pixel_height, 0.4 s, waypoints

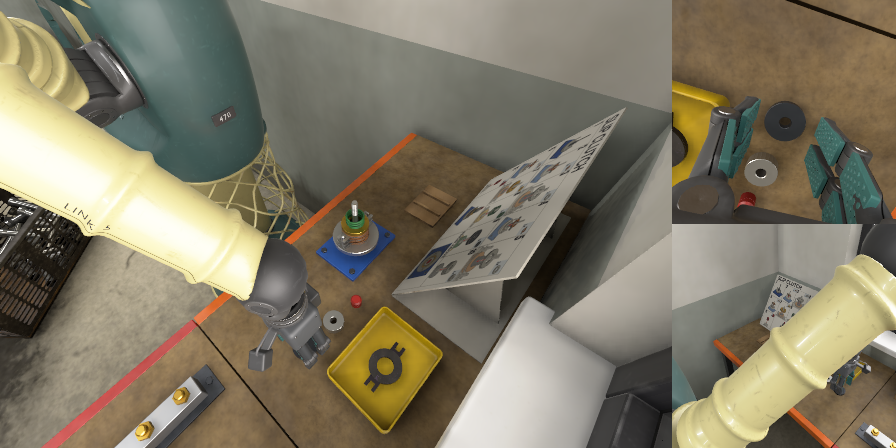R -98 543 172, 0 100 0, -73 0 68, 57. Base. Camera 588, -6 79 61, 100 7 0

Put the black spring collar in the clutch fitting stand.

R301340040500500500500 B500500500
